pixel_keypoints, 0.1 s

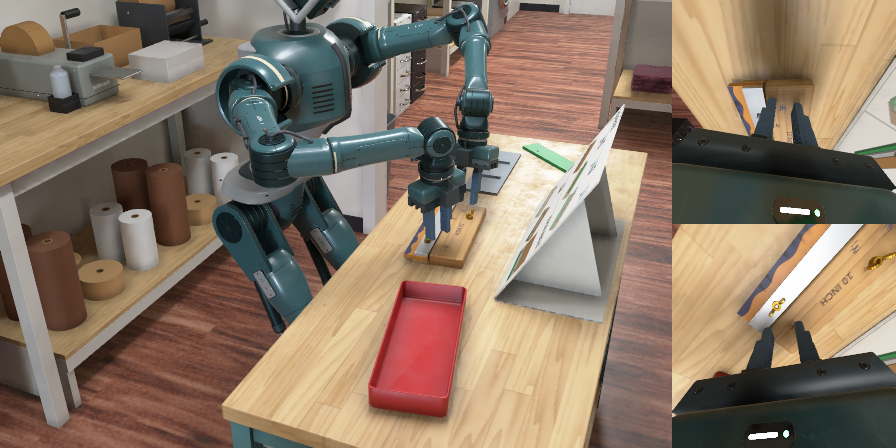R 205 11 1476, 10 82 56, 81 -40 44, 30. L 292 -59 1639, -5 96 28, 81 20 -56, 22. Base. Camera 760, -3 -89 -46

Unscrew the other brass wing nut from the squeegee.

R597425506586510504609497502 L634386503638468503620462503 B500500500
